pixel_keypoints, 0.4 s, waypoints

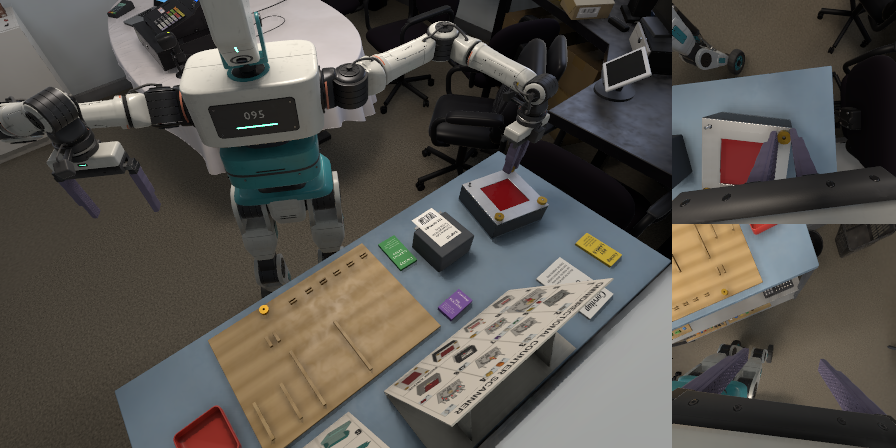R -475 -36 875, 7 63 78, -99 11 0, 128. L 524 -173 1163, 7 62 78, 80 -50 33, 22. Base. Camera 930, -7 -62 -78

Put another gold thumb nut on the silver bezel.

R260417499322469499257481499 L685366501678415491667413509 B500500500
